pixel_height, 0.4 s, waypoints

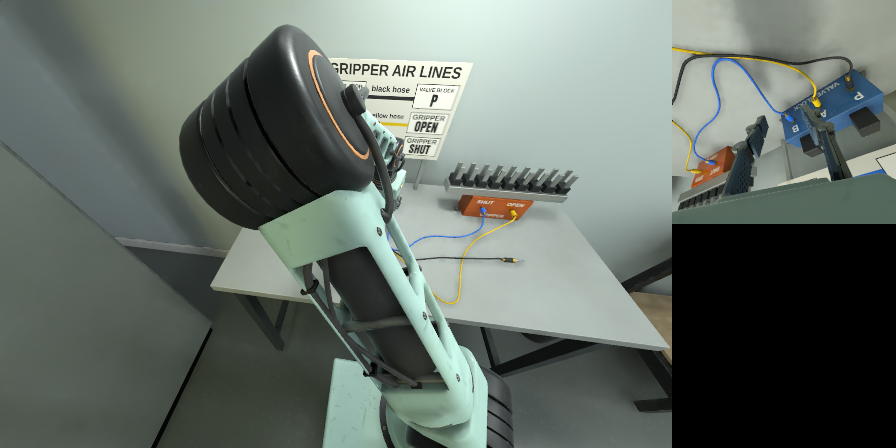R 155 484 538, 21 88 43, -87 -4 50, 60. Base. Camera 607, 0 74 67, 100 0 0

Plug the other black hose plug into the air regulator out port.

R430212124498551500500 B500500500
